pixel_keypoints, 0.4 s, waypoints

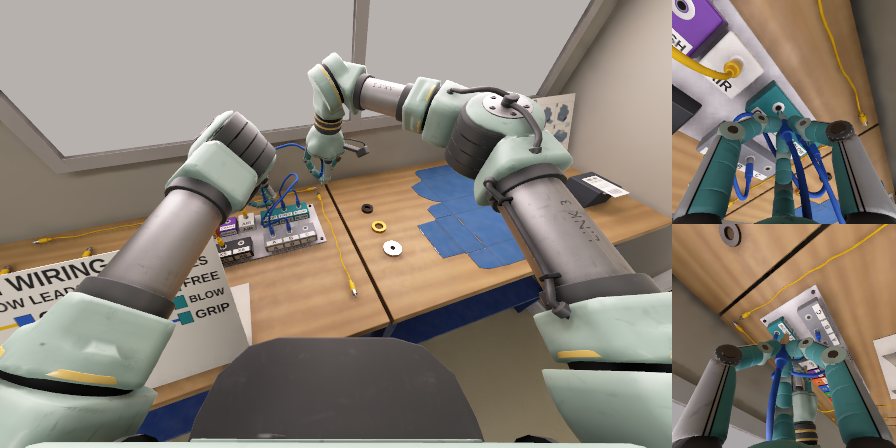R -38 -132 613, -13 53 84, -73 52 -45, 7, tips 0 -12 144, 9 5 144, -10 6 144. L -234 -73 746, 13 56 82, -21 -79 57, 7, tips 0 13 144, 10 -6 143, -9 -6 143. Base. Head 0 46. Camera 577, 0 -69 -72

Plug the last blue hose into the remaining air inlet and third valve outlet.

R489371500492422507478432493t499527482i468482471m531482471 L415433510430463516431478504t500474483i470517474m530518473 B501500501
